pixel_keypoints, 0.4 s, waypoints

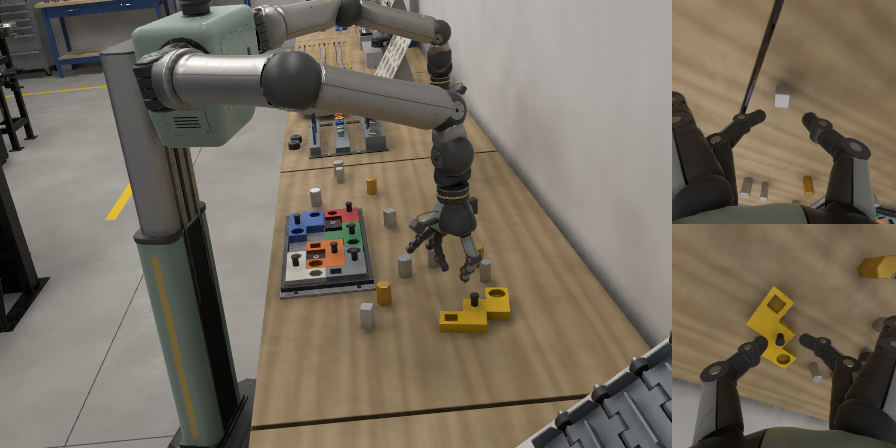R 229 86 1305, 9 90 43, -57 -31 76, 36, tips 0 -28 145, 23 103 129, 0 26 147, -23 96 135. L 331 -292 2118, 9 90 42, 39 36 -85, 42, tips 0 31 145, 23 -103 129, 0 -29 146, -23 -103 129. Base. Camera 772, -9 -90 -42

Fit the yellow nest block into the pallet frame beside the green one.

R634501524643588525625575521t500500500i500500500m500500500r500507494 L603305500610365498598357502t500501500i500500500m500499500r500500500 B500500500
